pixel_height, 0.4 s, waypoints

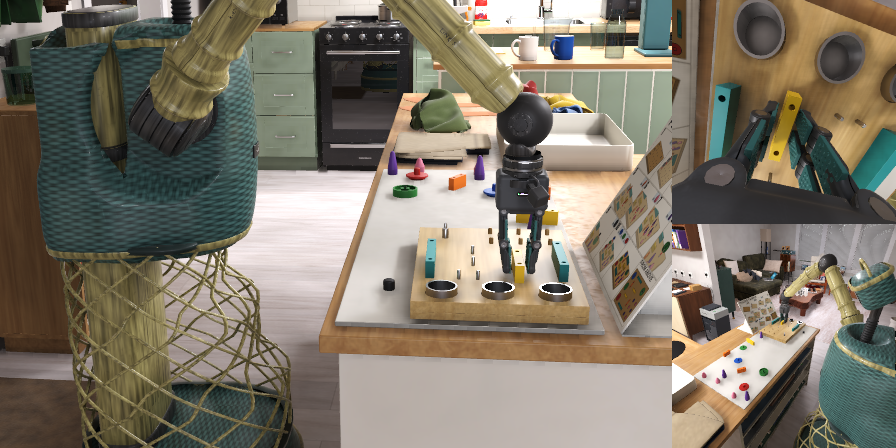R 291 491 1369, 0 100 0, -99 0 13, 26. Base. Camera 562, -1 30 95, 100 2 0

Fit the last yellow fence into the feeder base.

R517253079500500500501 B500500500
